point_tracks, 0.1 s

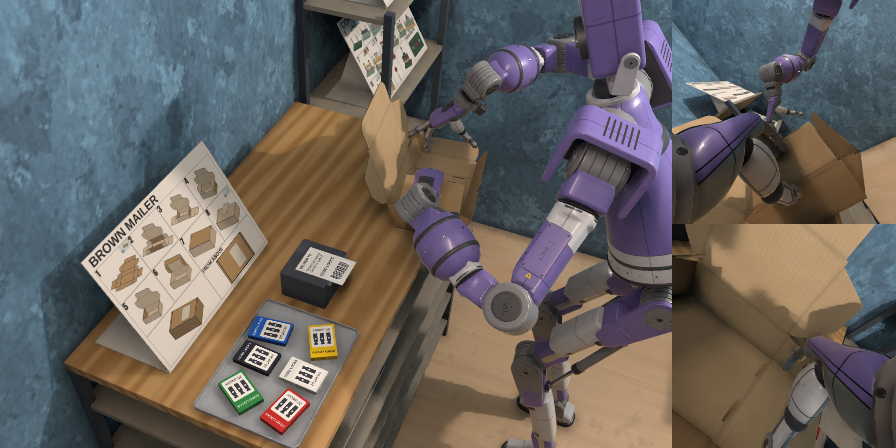R 293 -207 1951, 16 74 65, -97 -2 25, 96, tips 17 -31 114, 21 91 125, 4 158 97, -12 91 121. L 229 -61 1731, 11 36 93, -23 92 -33, 54, tips 15 -12 125, 21 -81 125, 3 -81 126, -13 -82 122. Base. Camera 2067, 0 -73 -68
0: (441.7, 107.9, 1.873)
1: (466.4, 145.5, 1.936)
2: (422.9, 145.9, 1.966)
3: (0.017, -0.031, 0.114)
4: (0.021, 0.091, 0.125)
5: (0.004, 0.158, 0.097)
6: (-0.012, 0.091, 0.121)
10: (432.0, 176.2, 1.620)
11: (428.6, 211.6, 1.719)
12: (434.5, 183.4, 1.743)
13: (0.015, -0.012, 0.125)
14: (0.021, -0.081, 0.125)
15: (0.003, -0.081, 0.126)
16: (-0.013, -0.082, 0.122)
base: (0.000, 0.000, 0.000)

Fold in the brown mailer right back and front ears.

0: (441.7, 107.7, 1.873)
1: (466.4, 145.3, 1.936)
2: (422.8, 145.7, 1.966)
4: (0.021, 0.092, 0.125)
5: (0.004, 0.155, 0.099)
6: (-0.012, 0.091, 0.122)
10: (429.1, 175.2, 1.600)
11: (426.2, 212.6, 1.696)
12: (432.7, 184.7, 1.722)
15: (0.003, -0.081, 0.125)
